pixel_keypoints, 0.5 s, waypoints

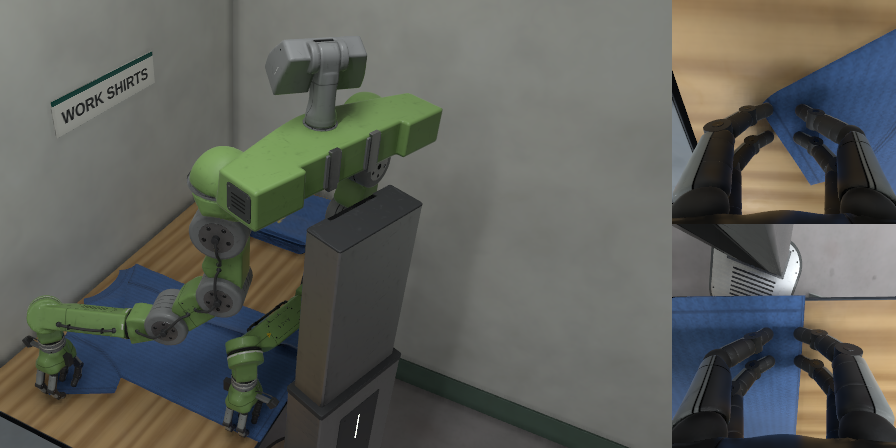R -228 490 1630, -9 80 59, -40 52 -76, 22, tips 19 -19 147, 18 19 147, -18 19 146, -18 -19 147. L -693 409 1670, -10 80 60, 40 -52 76, 24, tips 18 20 147, 18 -20 147, -18 -20 147, -18 20 147. Base. Camera 2195, 9 -80 -59

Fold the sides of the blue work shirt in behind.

R410743507412786502407795511t500510500i500490499m500493500r500509500 L224688507234731502227741510t500489499i500509500m500509500r500491500 B500500500
